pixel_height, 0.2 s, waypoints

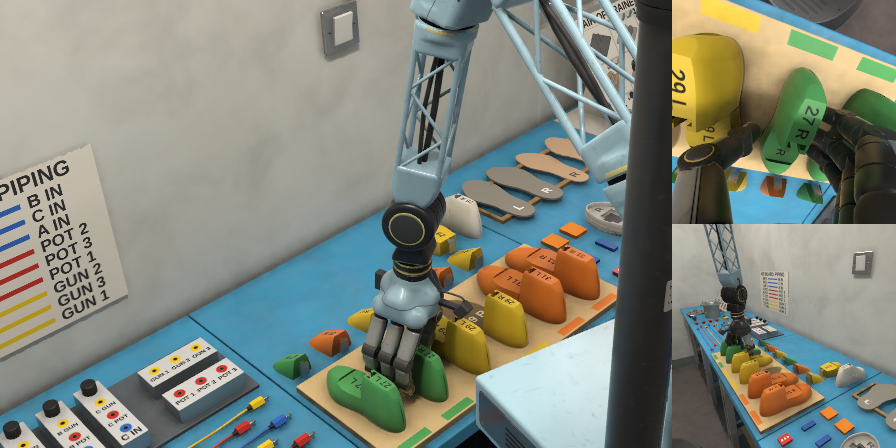R 29 1018 1204, -8 100 0, -58 -4 -81, 62, tips 0 -43 176, 30 50 178, 0 42 178, -30 44 178. Camera 1067, -5 53 85, 100 9 0

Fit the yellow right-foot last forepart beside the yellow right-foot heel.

R408349067500500500501t500499500i500500500m500500500r500501501
